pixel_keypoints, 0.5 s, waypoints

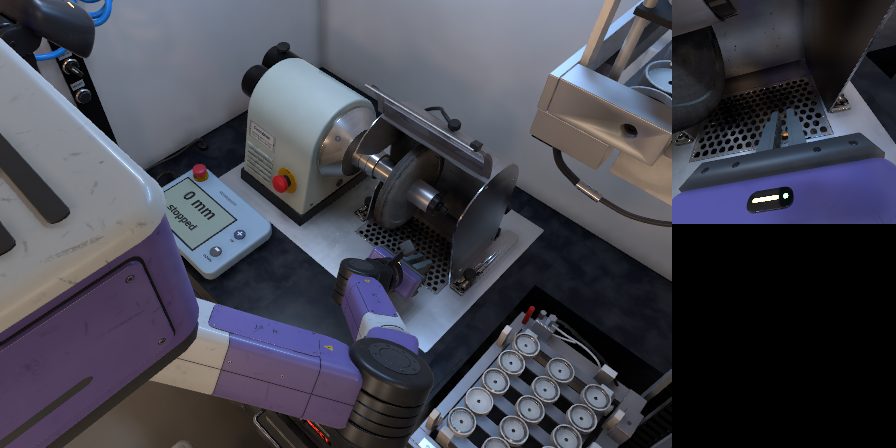R 184 83 1174, 57 -9 82, 71 56 -43, 12. Camera 982, 1 -63 -78

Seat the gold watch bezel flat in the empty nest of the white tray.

R553568473574546476589563474
